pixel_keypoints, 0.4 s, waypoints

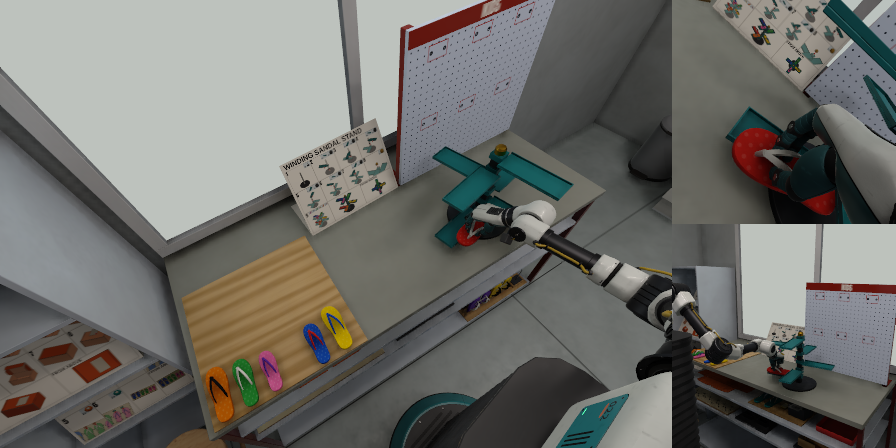R 459 22 1079, -2 51 86, -70 -63 35, 10, tips 15 32 124, 24 56 124, 6 59 124, -10 43 56, -22 42 51. Base. Camera 1025, -12 -60 -79

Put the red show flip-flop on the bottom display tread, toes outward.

R636469531626503528621498525t501510498i499495498m499495498r500499500l500500500 B500500500
